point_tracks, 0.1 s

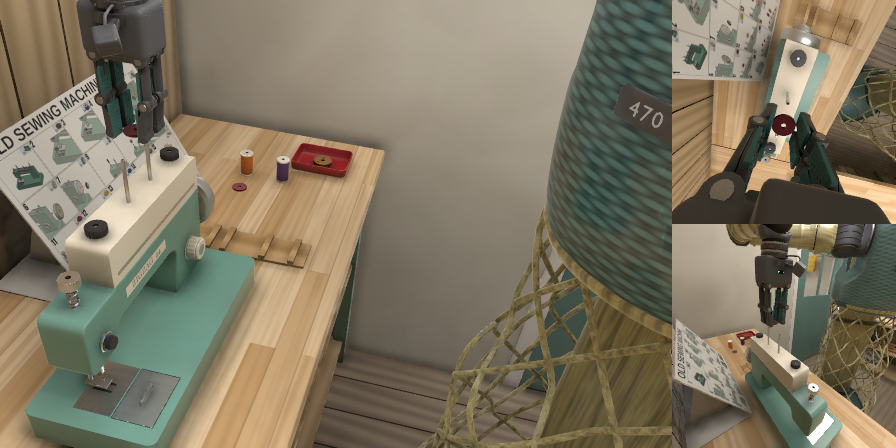R -253 -132 741, -8 81 58, 97 19 -13, 29. Base. Camera 694, 9 -81 -58
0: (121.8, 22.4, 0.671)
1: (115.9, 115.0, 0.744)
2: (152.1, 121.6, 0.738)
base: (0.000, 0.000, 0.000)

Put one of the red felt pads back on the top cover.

0: (109.8, 29.9, 0.652)
1: (106.4, 124.9, 0.724)
2: (139.6, 131.1, 0.718)
